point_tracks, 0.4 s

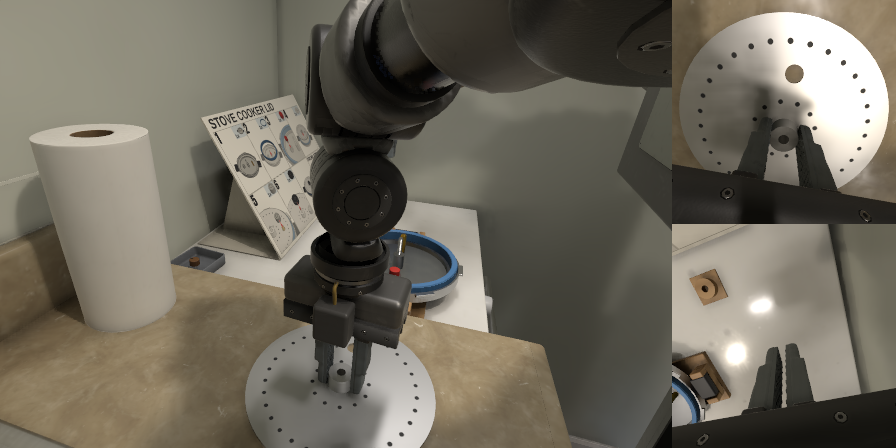R 134 -178 930, -4 90 43, 38 -38 84, 6. L 6 157 397, -5 90 43, 93 19 -31, 25. Base. Camera 391, 4 -90 -43
0: (394.6, 100.0, 0.879)
1: (387.9, 151.9, 0.919)
2: (390.7, 149.6, 0.941)
10: (347.3, 275.9, 0.346)
11: (360.9, 379.0, 0.390)
12: (321.0, 365.7, 0.404)
base: (0.000, 0.000, 0.000)

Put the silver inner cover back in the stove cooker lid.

0: (394.7, 100.0, 0.879)
1: (387.9, 152.0, 0.918)
2: (390.8, 149.5, 0.942)
10: (351.0, 241.7, 0.339)
11: (353.0, 347.0, 0.387)
12: (334.5, 341.3, 0.393)
